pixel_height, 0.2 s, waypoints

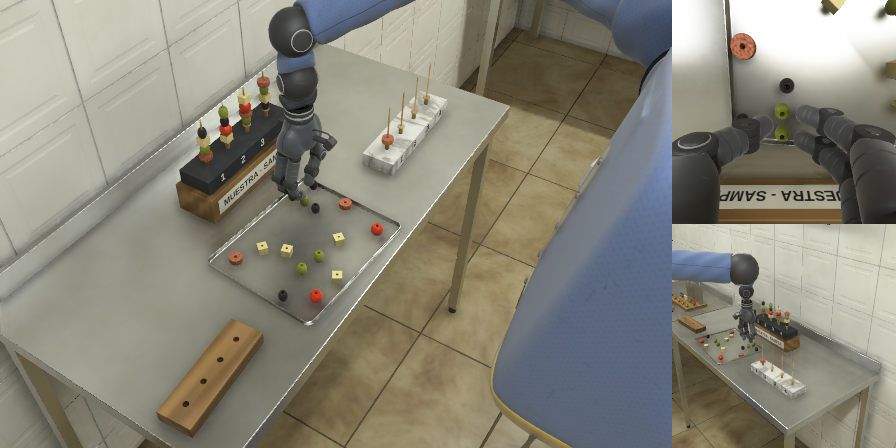R -69 1003 1127, 0 100 0, -59 0 -81, 22, tips 0 -23 176, 15 21 178, -15 21 178. Base. Camera 1070, 0 71 71, 100 0 0

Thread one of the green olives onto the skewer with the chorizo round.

R303189047500500500501t500499500i500499500m500501500 B500500500
